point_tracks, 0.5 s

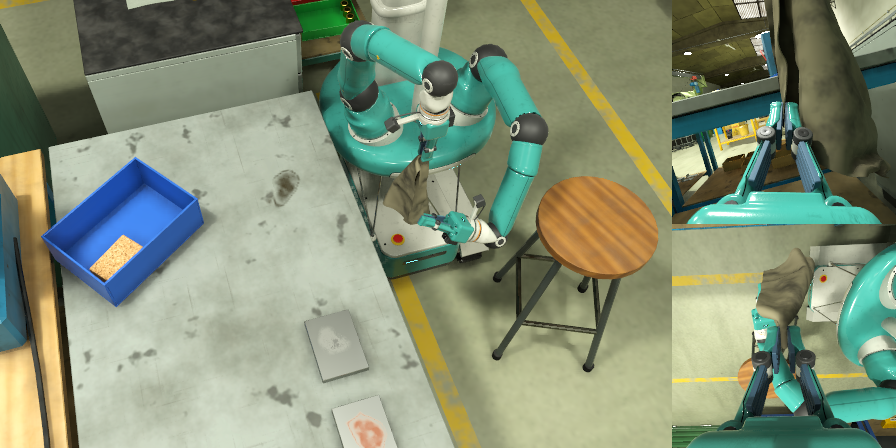R 205 -164 1586, -2 55 83, -30 -80 52, 7. L 220 -11 1740, -87 -18 -46, -27 -61 74, 2. Camera 2222, 1 -56 -83
0: (431.5, 115.9, 1.486)
1: (426.8, 156.0, 1.579)
2: (422.4, 147.1, 1.593)
10: (460.0, 226.9, 1.795)
11: (420.9, 215.8, 1.748)
12: (424.0, 221.1, 1.732)

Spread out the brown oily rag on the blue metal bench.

0: (427.1, 107.4, 1.471)
1: (424.9, 149.0, 1.562)
2: (422.4, 140.6, 1.577)
10: (474.5, 213.4, 1.775)
11: (434.6, 204.7, 1.729)
12: (437.6, 209.6, 1.714)
